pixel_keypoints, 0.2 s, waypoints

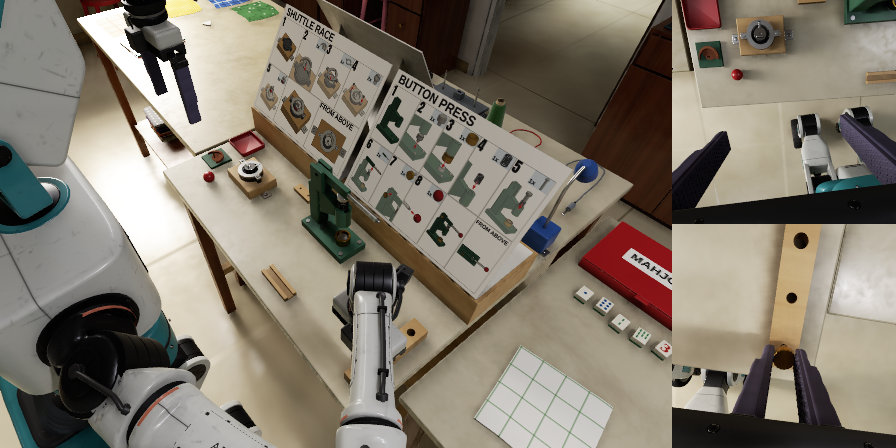R 52 253 787, 0 66 75, 62 59 -52, 23. L -325 -249 870, 0 66 75, 67 56 -49, 128. Base. Camera 833, 0 -66 -75

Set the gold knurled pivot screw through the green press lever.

R531647488524689482532701497 L322231500 B500500500
